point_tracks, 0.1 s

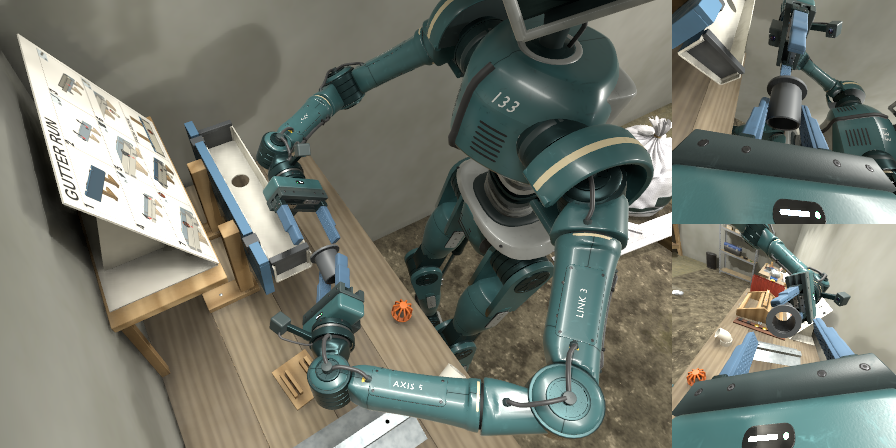R -37 22 854, 41 80 -43, -72 0 -69, 78. L -5 79 824, 1 -70 72, 56 -59 -58, 41. Base. Camera 1043, 0 -59 -80
0: (289.6, 184.1, 0.906)
1: (334.3, 234.7, 0.888)
2: (293.1, 235.7, 0.820)
10: (331.2, 327.5, 0.738)
11: (342.0, 258.9, 0.807)
12: (322.6, 277.6, 0.842)
base: (0.000, 0.000, 0.000)

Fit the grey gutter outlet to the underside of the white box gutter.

0: (291.4, 187.7, 0.902)
1: (336.3, 238.6, 0.884)
2: (295.1, 239.9, 0.816)
10: (331.2, 327.7, 0.738)
11: (340.3, 260.6, 0.810)
12: (324.1, 276.2, 0.839)
